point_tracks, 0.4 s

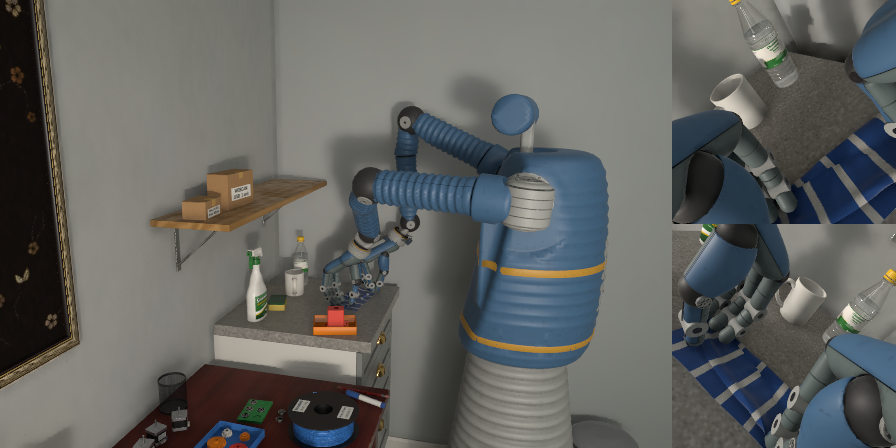R 159 265 2280, 1 98 21, -99 -3 16, 0, tips 26 65 199, 38 79 199, 7 77 198, -22 81 193. L 39 293 2136, 7 98 16, 83 3 -56, 25, tips 27 -49 198, 37 -100 200, 7 -101 200, -22 -101 194. Camera 1637, 0 -98 -21
0: (373.2, 258.6, 2.255)
1: (375.4, 286.2, 2.279)
2: (370.6, 286.0, 2.282)
3: (0.026, 0.065, 0.199)
4: (0.038, 0.079, 0.199)
5: (0.007, 0.077, 0.198)
6: (-0.022, 0.081, 0.193)
10: (342.7, 267.9, 2.117)
11: (349.8, 298.1, 2.124)
12: (340.1, 296.9, 2.149)
13: (0.027, -0.049, 0.198)
14: (0.037, -0.100, 0.200)
15: (0.007, -0.101, 0.200)
16: (-0.022, -0.101, 0.194)

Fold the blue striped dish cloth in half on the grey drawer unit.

0: (373.4, 258.9, 2.255)
1: (375.5, 286.5, 2.279)
2: (370.7, 286.3, 2.282)
3: (0.029, 0.093, 0.187)
4: (0.036, 0.065, 0.194)
5: (0.008, 0.073, 0.196)
10: (345.1, 269.1, 2.112)
11: (350.2, 299.5, 2.124)
12: (340.2, 297.3, 2.150)
14: (0.037, -0.103, 0.201)
15: (0.007, -0.101, 0.199)
